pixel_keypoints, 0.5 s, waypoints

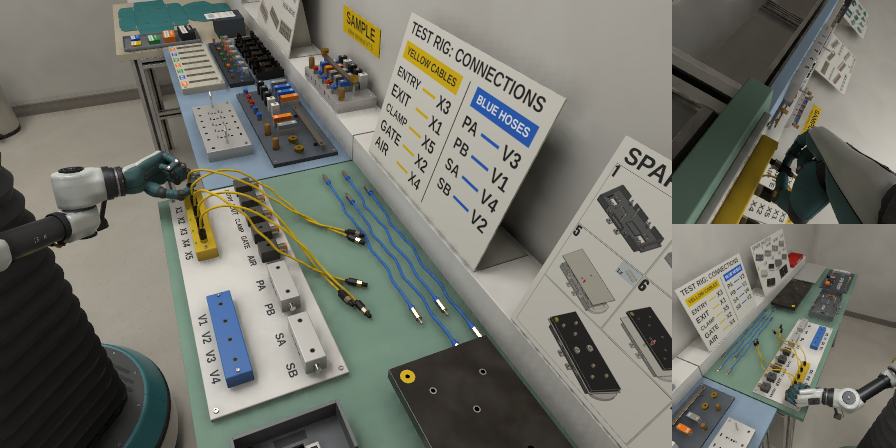R -294 -77 979, 97 24 2, 14 -63 76, 2, tips 19 35 106, 18 58 107, 7 46 63, -10 43 56, -22 42 51. Base. Camera 1480, 0 -77 -64

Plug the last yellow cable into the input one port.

R305425502359450505362442500t501518490i504483489m500499500r500501500l500500500 B500500500
